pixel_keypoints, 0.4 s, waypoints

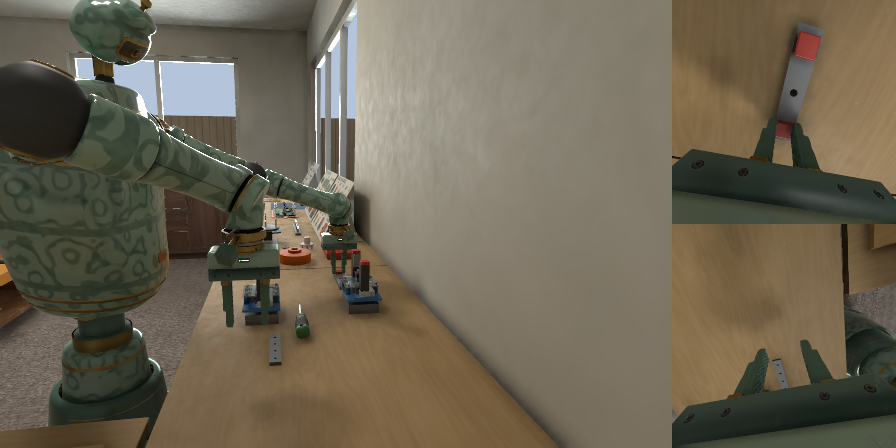R -148 157 682, 0 98 20, -99 2 -14, 45. L 8 150 1337, -1 98 19, -99 2 -16, 21. Base. Camera 1216, 1 -98 -20

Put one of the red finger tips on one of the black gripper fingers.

R408534500 L502499494497554495506553493 B500500500
